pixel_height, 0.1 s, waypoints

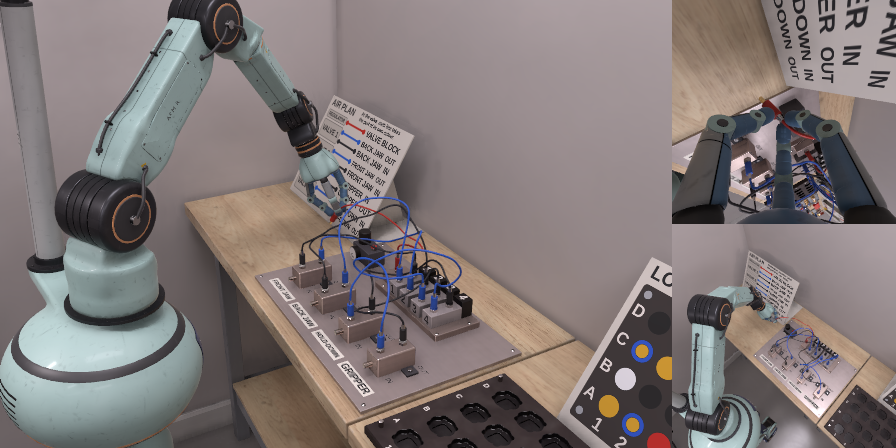R -7 651 1415, 38 92 -7, 85 -38 -36, 11, tips 0 -21 146, 9 5 148, -8 4 147. Camera 755, -1 44 90, 100 2 0

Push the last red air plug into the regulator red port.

R339204123493491483497t500501500i498499499m502500499
